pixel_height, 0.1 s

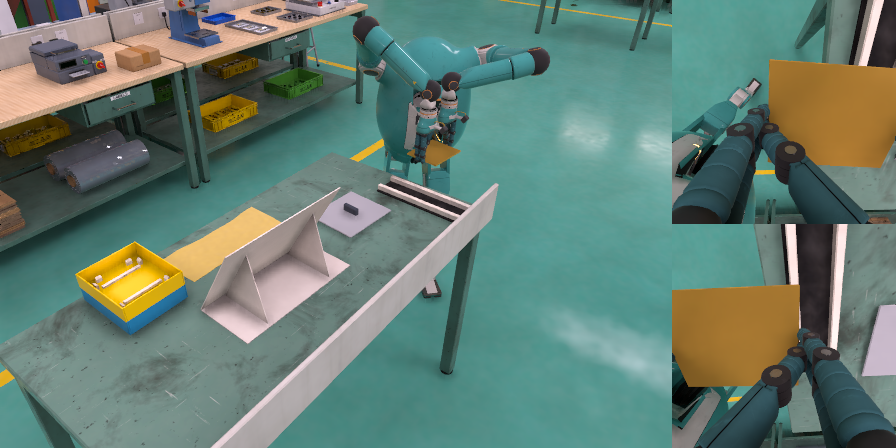R 319 901 1743, 1 100 1, -68 2 -73, 0, tips 0 23 143, 12 23 158, -12 23 157. L 405 904 1833, 0 100 0, -68 0 -73, 0, tips 0 -24 142, 12 -23 157, -12 -24 157. Base. Camera 1052, 0 57 82, 100 0 0

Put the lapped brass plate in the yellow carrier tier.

R425150153502499497500t500513492i500446478m500449480 L440141155496500503500t500486491i500551481m500552479 B480475490
